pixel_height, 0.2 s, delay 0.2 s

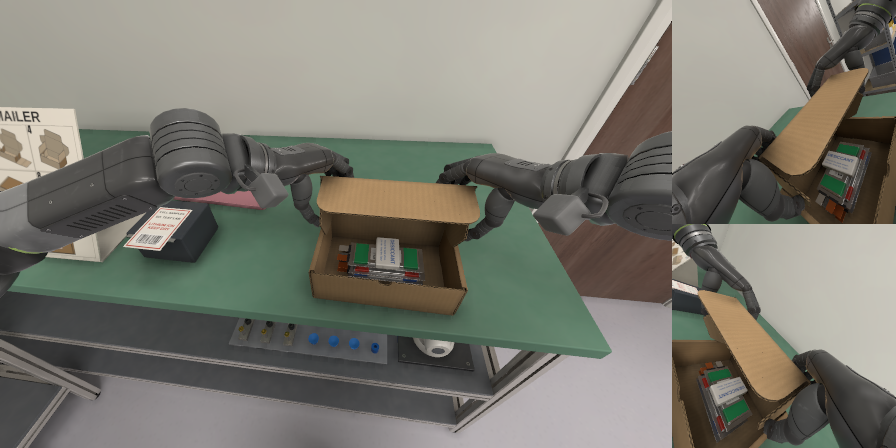R 178 286 323, -24 93 28, -40 -35 85, 63, tips 16 7 124, 21 86 126, 4 85 125, -13 85 122, -28 87 109. L -14 284 353, 32 93 18, -65 36 -67, 63, tips 16 -7 124, 21 -86 125, 4 -85 125, -13 -85 122, -27 -87 109. Base. Head 9 34. Camera 446, -2 69 73, 100 3 0

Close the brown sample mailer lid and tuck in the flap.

R449235131526481508496t501503500i501498500m500500500r500500500l500500500 L331224132521519484496t500497500i501503500m500500500r500500500l500501500 B500500500
